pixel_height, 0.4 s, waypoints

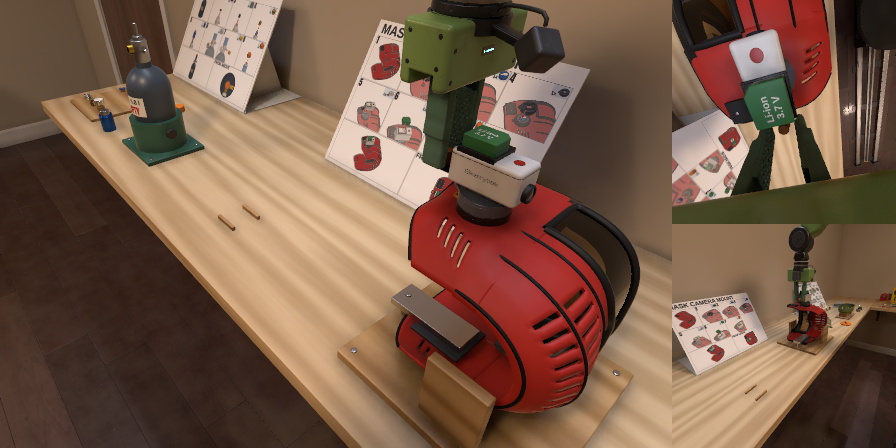R 111 215 405, 0 100 0, -75 0 -66, 26. Camera 462, 0 59 81, 100 -1 0

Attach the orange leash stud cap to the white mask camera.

R443153254500500500499
